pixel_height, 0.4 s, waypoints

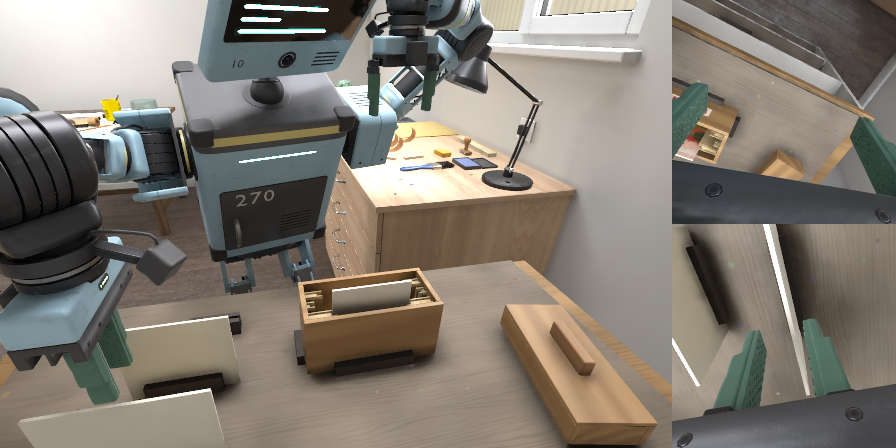R -220 289 233, 0 100 0, 19 0 -98, 30. L 125 124 708, 0 100 0, 91 0 42, 110. Base. Camera 473, 0 48 88, 100 0 0

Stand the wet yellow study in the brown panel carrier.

R106384171500498500500 L400106348
